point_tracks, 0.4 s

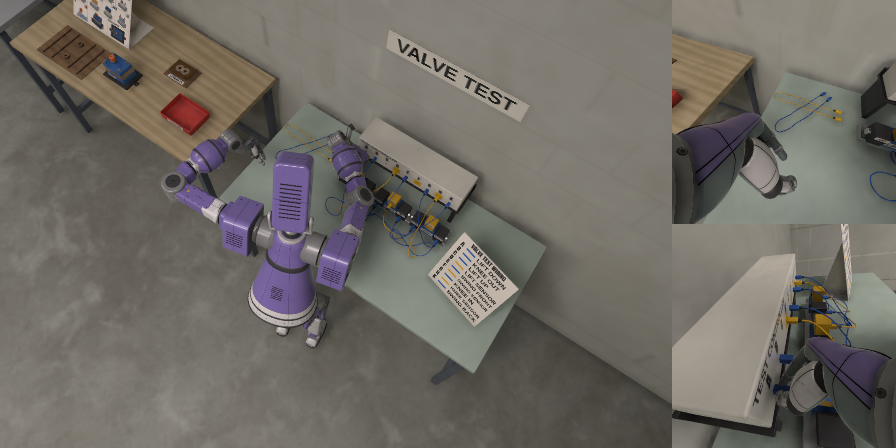R 128 -329 2357, 20 -20 96, 71 71 0, 0, tips 14 39 123, 17 60 125, 6 45 63, -10 44 56. L -321 -283 2260, 48 66 58, 1 66 -75, 14, tips 15 -26 124, 15 -68 125, 6 -44 74, -10 -40 66. Base. Camera 2198, 2 -41 -91
0: (358.7, 153.3, 2.242)
1: (361.2, 150.0, 2.357)
2: (364.3, 153.0, 2.357)
3: (0.014, 0.039, 0.123)
4: (0.017, 0.060, 0.125)
5: (0.006, 0.045, 0.063)
6: (-0.010, 0.044, 0.056)
10: (246.6, 138.2, 2.190)
11: (261.8, 161.0, 2.247)
12: (262.6, 156.6, 2.273)
13: (0.015, -0.026, 0.124)
14: (0.015, -0.068, 0.125)
15: (0.006, -0.044, 0.074)
16: (-0.010, -0.040, 0.066)
base: (0.000, 0.000, 0.000)

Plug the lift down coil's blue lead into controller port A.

0: (358.8, 154.0, 2.238)
1: (361.3, 150.5, 2.353)
2: (364.4, 153.6, 2.353)
3: (0.014, 0.038, 0.123)
4: (0.016, 0.061, 0.125)
10: (246.7, 138.0, 2.191)
11: (262.0, 160.8, 2.248)
12: (262.7, 156.4, 2.274)
13: (0.014, -0.026, 0.124)
15: (0.006, -0.043, 0.074)
